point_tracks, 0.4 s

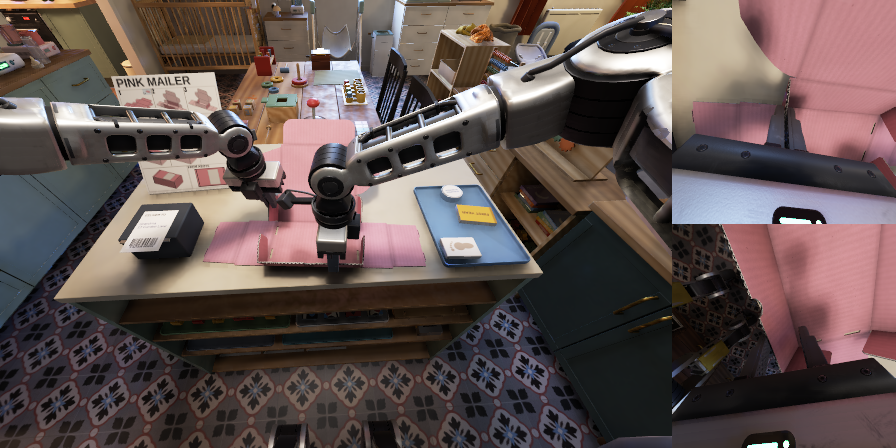R -3 65 493, 0 66 75, 7 -75 66, 41. L -158 -53 588, 10 46 88, 99 5 -13, 2. Base. Camera 478, 0 -66 -75
0: (332.7, 214.6, 0.403)
1: (332.2, 268.2, 0.473)
2: (334.4, 243.2, 0.513)
10: (250.0, 168.5, 0.483)
11: (274.4, 201.4, 0.587)
12: (265.6, 201.0, 0.590)
base: (0.000, 0.000, 0.000)

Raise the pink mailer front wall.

0: (332.2, 211.1, 0.408)
1: (332.3, 257.7, 0.489)
2: (333.3, 246.2, 0.508)
10: (243.8, 194.7, 0.460)
11: (272.3, 210.1, 0.575)
12: (264.2, 209.5, 0.578)
